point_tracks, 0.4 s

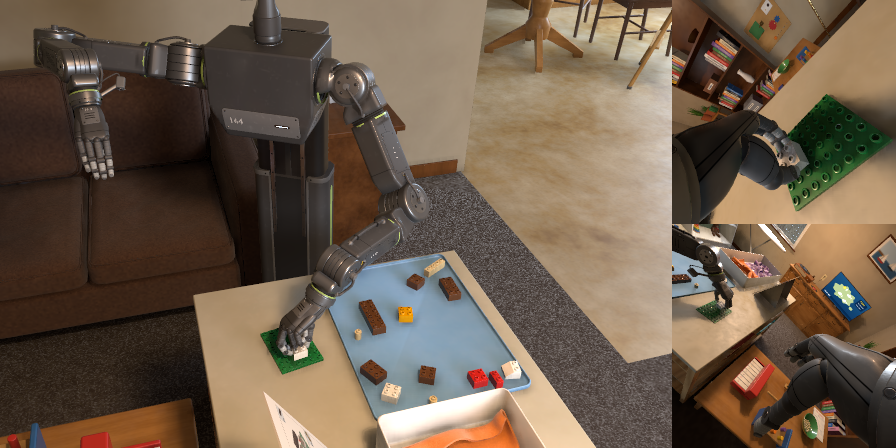R -481 -130 1403, -1 82 57, 37 53 -76, 81, tips 13 -10 103, 18 89 104, 3 90 105, -11 90 102, -24 88 86. L -81 259 1424, 4 89 46, 89 -24 38, 26, tips 12 -21 104, 19 -59 105, 6 -60 104, -8 -33 51, -17 -32 45. Base. Camera 1054, 1 -82 -57
0: (93.4, 107.8, 1.335)
1: (101.9, 150.1, 1.441)
2: (107.2, 172.1, 1.364)
3: (0.013, -0.010, 0.103)
4: (0.018, 0.089, 0.104)
5: (0.003, 0.090, 0.105)
6: (-0.011, 0.090, 0.102)
7: (-0.024, 0.088, 0.086)
10: (293.0, 297.9, 1.369)
11: (306.7, 342.0, 1.433)
12: (286.9, 348.6, 1.415)
13: (0.012, -0.021, 0.104)
14: (0.019, -0.059, 0.105)
15: (0.006, -0.060, 0.104)
16: (-0.008, -0.033, 0.051)
17: (-0.017, -0.032, 0.045)
base: (0.000, 0.000, 0.000)

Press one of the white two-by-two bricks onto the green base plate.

0: (93.4, 108.0, 1.335)
1: (101.9, 150.2, 1.441)
2: (107.2, 172.3, 1.364)
5: (0.003, 0.089, 0.105)
10: (292.3, 299.9, 1.367)
11: (302.9, 344.8, 1.429)
12: (289.5, 349.4, 1.417)
13: (0.016, -0.050, 0.092)
14: (0.018, -0.043, 0.100)
15: (0.005, -0.045, 0.099)
16: (-0.008, -0.034, 0.051)
17: (-0.016, -0.032, 0.045)
